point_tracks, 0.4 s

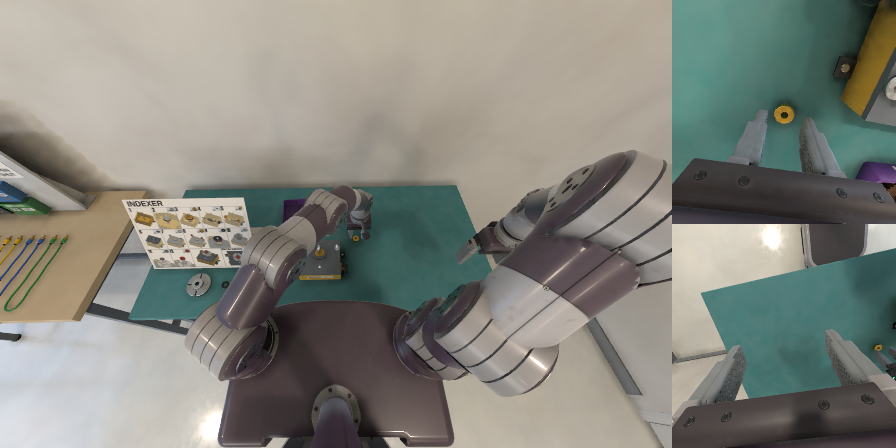R 391 93 611, 0 54 84, -100 0 0, 94. L 87 43 948, 0 55 84, -100 3 -2, 40. Base. Head 0 57. Camera 869, 0 -54 -84
0: (506.5, 235.2, 0.510)
1: (499.0, 256.8, 0.612)
2: (457.3, 256.9, 0.611)
10: (358.0, 217.0, 0.847)
11: (348.4, 233.4, 0.947)
12: (362.5, 233.0, 0.948)
base: (0.000, 0.000, 0.000)
head: (-0.002, 0.995)

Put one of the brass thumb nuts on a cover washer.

0: (506.5, 235.2, 0.510)
1: (499.0, 256.9, 0.612)
2: (457.3, 257.0, 0.611)
10: (357.6, 218.5, 0.855)
11: (348.3, 234.6, 0.955)
12: (362.3, 234.2, 0.956)
